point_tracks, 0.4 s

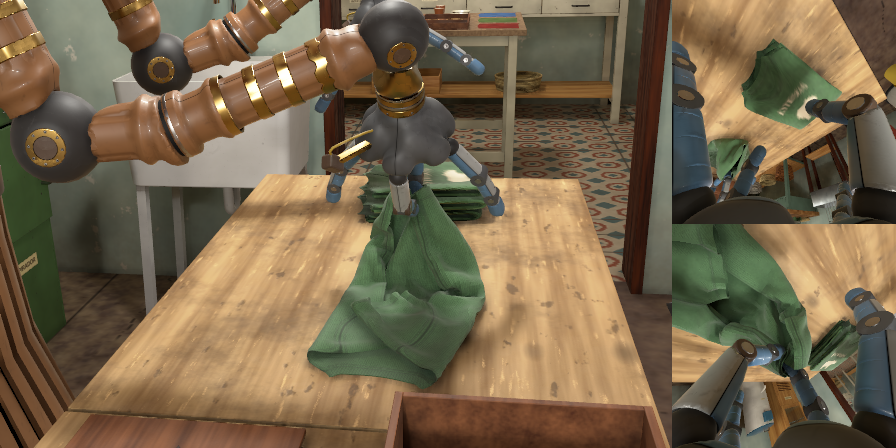R 108 -34 1185, 15 65 75, 23 -76 61, 0, tips 0 -12 177, 115 0 177, 0 8 174, -116 0 177. L 112 -226 1502, 23 96 14, 24 -20 95, 89, tips 0 54 179, 144 0 159, 0 -54 179, -146 0 158. Camera 500, -3 -94 -34
0: (404.5, 137.0, 1.096)
1: (410.4, 204.3, 1.179)
2: (413.0, 193.8, 1.192)
3: (0.000, -0.012, 0.177)
4: (0.115, 0.000, 0.177)
5: (0.000, 0.008, 0.174)
6: (-0.116, 0.000, 0.177)
10: (382.9, 28.8, 1.485)
11: (403.0, 94.4, 1.554)
12: (392.5, 97.8, 1.451)
13: (0.000, 0.054, 0.179)
14: (0.144, 0.000, 0.159)
15: (0.000, -0.054, 0.179)
16: (-0.146, 0.000, 0.158)

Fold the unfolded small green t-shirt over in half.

0: (395.7, 149.6, 1.047)
1: (403.9, 209.1, 1.142)
2: (406.4, 196.9, 1.152)
3: (0.000, 0.009, 0.162)
4: (0.116, 0.000, 0.177)
5: (0.000, -0.018, 0.154)
6: (-0.115, 0.000, 0.177)
10: (383.0, 28.9, 1.485)
11: (403.1, 94.5, 1.554)
12: (392.6, 97.9, 1.451)
14: (0.147, 0.000, 0.157)
15: (0.000, -0.055, 0.178)
16: (-0.146, 0.000, 0.157)
